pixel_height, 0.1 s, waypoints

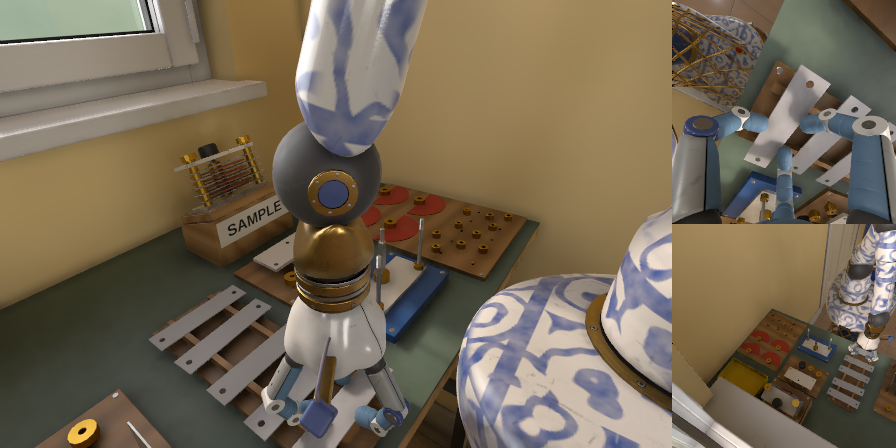R -11 348 244, 0 100 0, -80 0 60, 39, tips 0 -27 133, 23 15 132, -23 14 132. Base. Camera 365, -2 49 87, 100 5 0

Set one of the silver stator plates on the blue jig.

R339395031500501500496t500502499i500499499m500499499 B500500500
